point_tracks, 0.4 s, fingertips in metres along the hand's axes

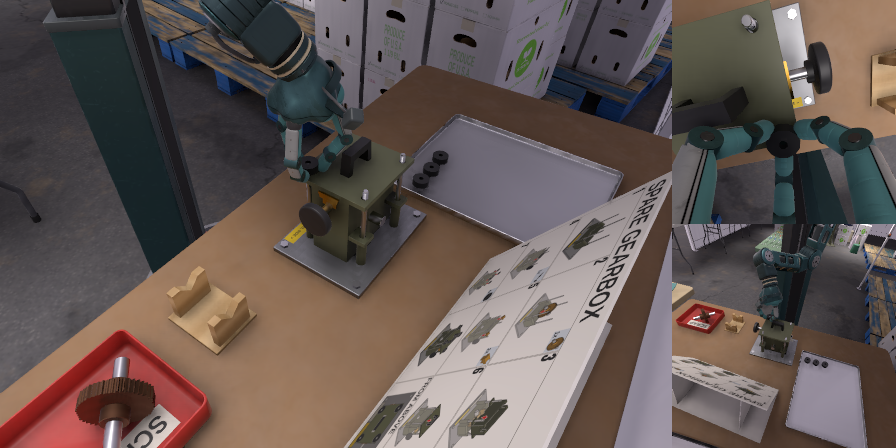R -41 -86 671, -1 71 70, -98 12 -14, 23, tips 0 -19 150, 17 10 151, -18 10 151. Base. Camera 571, 1 -71 -70
0: (304.3, 88.3, 0.586)
1: (321.7, 162.4, 0.674)
2: (292.4, 165.5, 0.667)
3 thumb: (0.000, -0.019, 0.150)
4 index: (0.017, 0.010, 0.151)
5 middle: (-0.018, 0.010, 0.151)
base: (0.000, 0.000, 0.000)

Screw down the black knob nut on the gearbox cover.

0: (303.9, 87.1, 0.587)
1: (325.1, 164.8, 0.668)
2: (289.1, 160.8, 0.674)
3 thumb: (0.000, 0.016, 0.125)
4 index: (-0.026, -0.015, 0.107)
5 middle: (0.025, -0.014, 0.110)
